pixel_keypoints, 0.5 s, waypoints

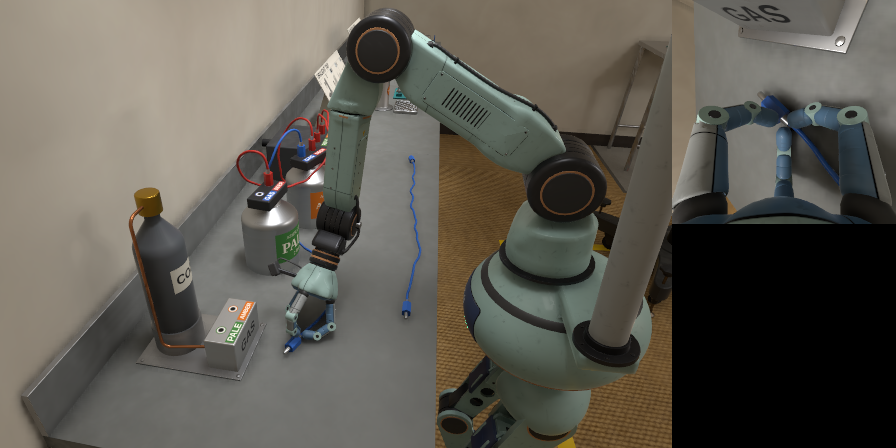R -76 227 929, -33 94 -8, 38 20 90, 12, tips 0 -16 130, 12 6 129, -12 7 129. Base. Camera 1516, 1 -85 -53

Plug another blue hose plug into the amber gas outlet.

R478593492453680489462678495t500497503i499499503m497502503
